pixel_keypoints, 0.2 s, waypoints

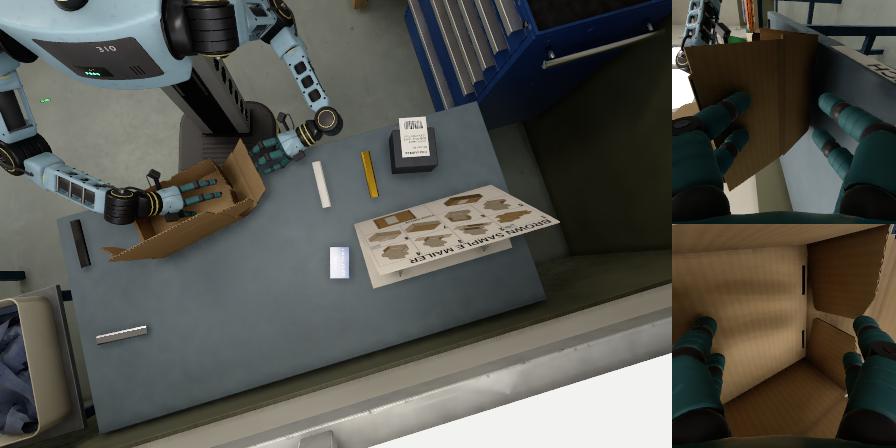R -373 -70 1066, 56 -14 81, 73 -38 -57, 112, tips 19 -64 132, 19 66 131, -19 65 132, -19 -65 131. L -209 -168 1052, -87 46 20, 23 1 97, 55, tips 18 36 131, 19 -35 131, -19 -41 130, -19 35 131. Base. Camera 1110, 0 -13 -99

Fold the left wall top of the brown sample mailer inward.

R320469489346479489372450503t500509499i500500500m500490499r500510500 L460375500430411504417404497t500502500i500497500m500488498r500503500 B500500500
